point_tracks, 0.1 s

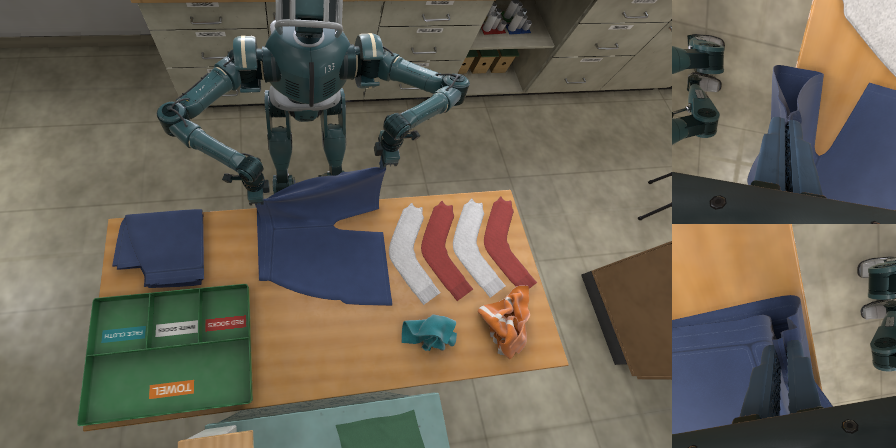R -272 -85 1301, -8 38 92, -12 -92 37, 8. L 163 -208 1284, -8 38 92, 12 92 -37, 2. Base. Camera 1323, 8 -38 -92
0: (253.3, 182.5, 1.190)
1: (257.8, 202.4, 1.296)
2: (257.5, 195.2, 1.306)
10: (389.4, 142.9, 1.173)
11: (382.5, 165.7, 1.279)
12: (381.5, 160.3, 1.288)
base: (0.000, 0.000, 0.000)

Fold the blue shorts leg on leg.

0: (253.4, 186.5, 1.177)
1: (257.6, 206.0, 1.283)
2: (257.3, 199.8, 1.292)
10: (391.5, 148.8, 1.152)
11: (384.3, 171.3, 1.259)
12: (383.3, 166.2, 1.266)
